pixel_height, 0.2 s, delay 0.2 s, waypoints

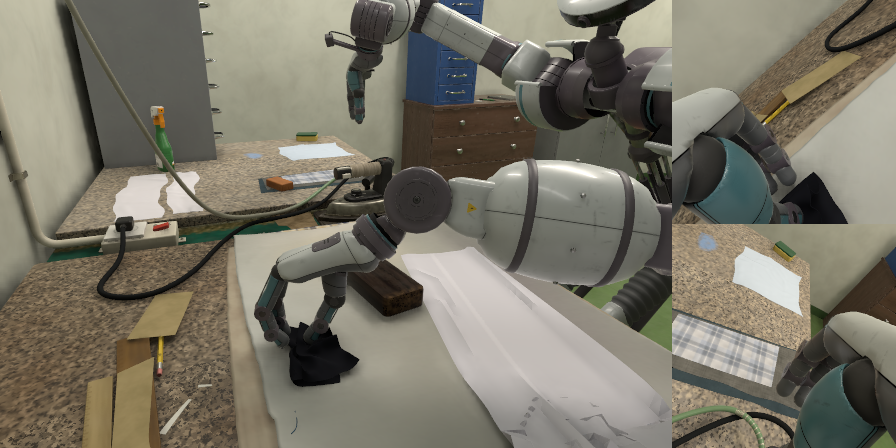R 56 170 1209, 1 100 -1, -6 1 100, 52, tips 22 21 153, 30 94 154, 6 94 154. L -59 375 525, -20 98 -6, 98 21 6, 19, tips 22 -39 153, 30 -78 155, 6 -80 155. Camera 402, -1 37 93, 100 2 0

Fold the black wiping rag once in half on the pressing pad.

R356113233501500500501t500500500i500501501m500501500 L303328028495497515489t500496500i500506499m500505500
